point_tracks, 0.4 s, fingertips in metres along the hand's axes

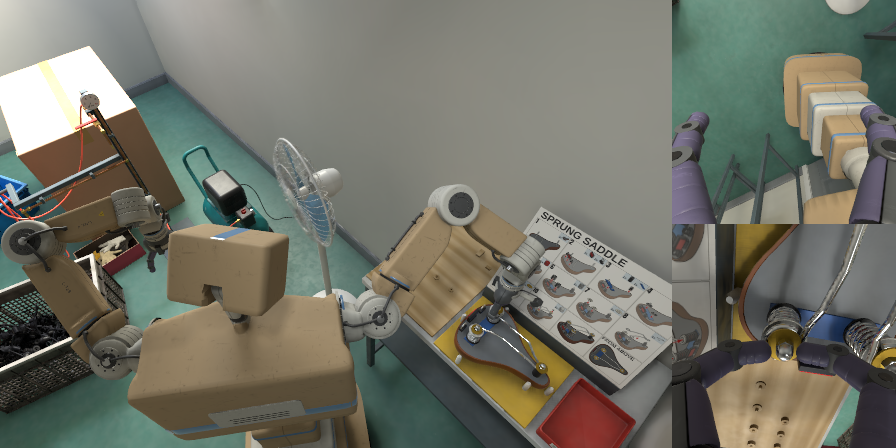R 465 245 1160, 7 63 77, -66 60 -44, 19, tips 0 -18 130, 0 17 130. L -456 118 1159, 6 63 77, 99 -14 3, 126, tips 0 75 146, 0 -74 147. Base. Camera 1203, -7 -63 -77
0: (507.4, 286.7, 1.068)
1: (499.7, 303.5, 1.169)
2: (493.1, 312.8, 1.152)
3 thumb: (0.000, -0.018, 0.130)
4 index: (0.000, 0.017, 0.130)
10: (160.1, 238.8, 1.066)
11: (202.1, 260.3, 1.161)
12: (151.3, 267.6, 1.156)
13 thumb: (0.000, 0.075, 0.146)
14 index: (0.000, -0.074, 0.147)
base: (0.000, 0.000, 0.000)

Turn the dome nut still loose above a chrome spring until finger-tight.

0: (507.3, 286.8, 1.068)
1: (498.9, 304.6, 1.167)
2: (493.8, 311.8, 1.154)
3 thumb: (0.000, -0.013, 0.129)
4 index: (0.000, 0.013, 0.129)
10: (160.0, 238.7, 1.066)
11: (202.1, 260.3, 1.161)
12: (151.3, 267.6, 1.156)
